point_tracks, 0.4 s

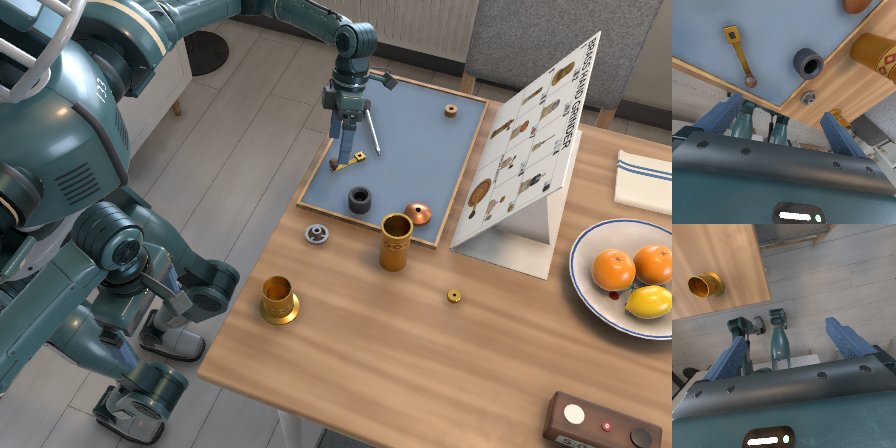R -257 136 920, 0 59 81, -33 76 -56, 110. L 6 -157 1320, -15 85 51, 15 52 -84, 110. Base. Camera 1843, 0 -59 -81
0: (127.0, 276.0, 0.823)
1: (171.2, 283.4, 0.956)
2: (125.2, 363.0, 0.884)
10: (347.5, 85.9, 1.259)
11: (343.2, 158.3, 1.266)
12: (333.4, 130.3, 1.375)
base: (0.000, 0.000, 0.000)

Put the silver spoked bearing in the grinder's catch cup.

0: (127.0, 276.0, 0.823)
1: (171.2, 283.4, 0.956)
2: (125.2, 363.1, 0.884)
10: (336.1, 120.6, 1.196)
11: (324.6, 195.1, 1.220)
12: (327.1, 156.2, 1.322)
